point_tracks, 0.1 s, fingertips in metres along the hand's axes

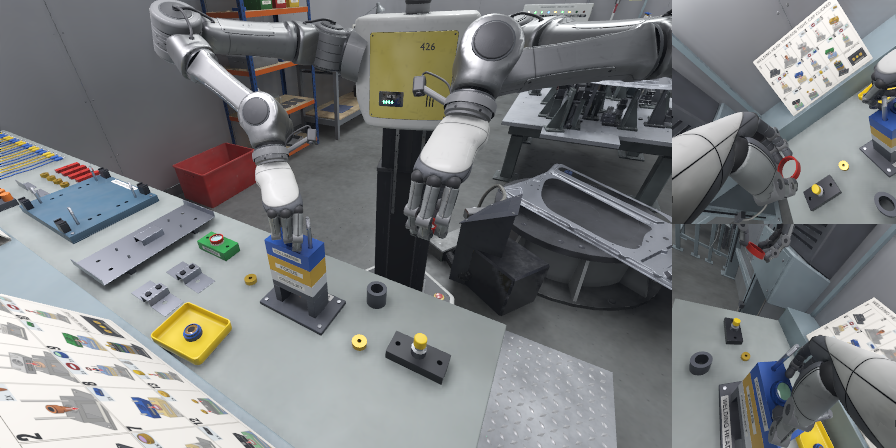R -81 29 632, 4 82 57, 26 54 -80, 28, tips 15 20 123, 17 81 124, 7 47 80, -11 44 71. L 135 -6 483, 4 82 57, 53 -50 68, 29, tips 15 -28 134, 26 -73 136, 7 -73 136, -12 -67 131. Base. Camera 570, -4 -82 -57
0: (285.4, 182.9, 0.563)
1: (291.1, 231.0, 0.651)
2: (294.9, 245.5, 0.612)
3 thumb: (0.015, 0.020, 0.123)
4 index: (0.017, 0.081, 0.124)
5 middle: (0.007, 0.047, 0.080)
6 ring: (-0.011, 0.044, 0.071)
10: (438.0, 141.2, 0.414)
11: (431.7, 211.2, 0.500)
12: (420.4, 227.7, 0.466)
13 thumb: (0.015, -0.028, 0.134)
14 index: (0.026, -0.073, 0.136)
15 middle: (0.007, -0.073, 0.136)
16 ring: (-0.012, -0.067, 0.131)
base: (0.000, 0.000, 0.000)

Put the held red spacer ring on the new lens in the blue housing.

0: (284.7, 180.7, 0.560)
1: (290.6, 229.2, 0.648)
2: (294.4, 243.9, 0.609)
3 thumb: (0.014, 0.019, 0.123)
5 middle: (0.007, 0.047, 0.079)
6 ring: (-0.011, 0.043, 0.071)
10: (438.2, 141.1, 0.414)
11: (430.2, 213.4, 0.495)
12: (422.4, 224.9, 0.471)
13 thumb: (0.016, -0.038, 0.132)
14 index: (0.024, -0.065, 0.134)
15 middle: (0.007, -0.071, 0.135)
